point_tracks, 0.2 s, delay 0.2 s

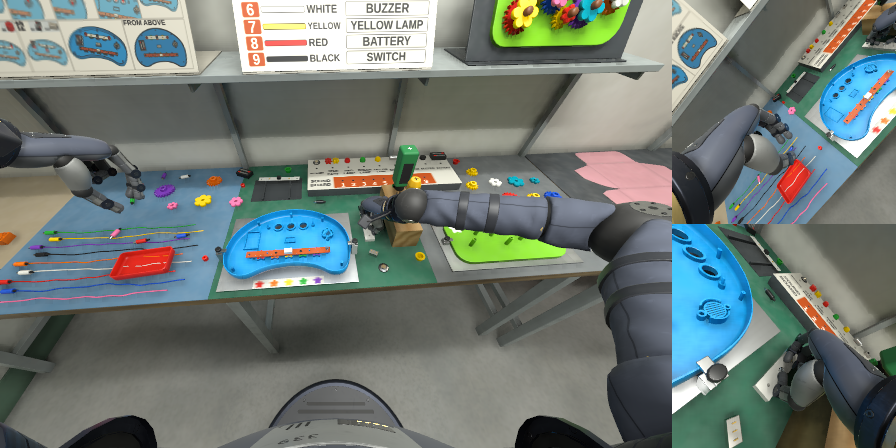R 96 6 691, -4 60 80, -42 -74 53, 7, tips 17 31 106, 18 63 108, 6 43 74, -10 40 66, -21 39 59. L -360 -43 393, 0 66 75, -25 73 -64, 19, tips 15 -30 124, 24 -64 126, 7 -63 126, -10 -40 66, -22 -39 60. Base. Head 0 49. Camera 535, 0 -66 -75
0: (373.9, 197.5, 0.595)
1: (369.2, 228.4, 0.684)
2: (364.8, 221.7, 0.699)
3: (0.017, 0.031, 0.106)
4: (0.018, 0.063, 0.108)
5: (0.006, 0.043, 0.074)
6: (-0.010, 0.040, 0.066)
7: (-0.021, 0.039, 0.059)
10: (60.2, 129.5, 0.303)
11: (113.3, 205.3, 0.381)
12: (132.3, 190.3, 0.405)
13: (0.015, -0.030, 0.124)
14: (0.024, -0.064, 0.126)
15: (0.007, -0.063, 0.126)
16: (-0.010, -0.040, 0.066)
17: (-0.022, -0.039, 0.060)
base: (0.000, 0.000, 0.000)
head: (0.000, 0.851)

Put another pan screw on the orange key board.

0: (373.9, 197.5, 0.595)
1: (368.7, 227.5, 0.686)
2: (365.4, 222.5, 0.697)
3: (0.017, 0.034, 0.106)
4: (0.019, 0.053, 0.108)
5: (0.006, 0.044, 0.073)
10: (60.2, 129.5, 0.303)
11: (113.3, 205.3, 0.380)
12: (132.4, 190.2, 0.405)
13: (0.015, -0.029, 0.125)
15: (0.007, -0.064, 0.126)
16: (-0.010, -0.040, 0.065)
17: (-0.021, -0.039, 0.060)
head: (0.002, 0.848)
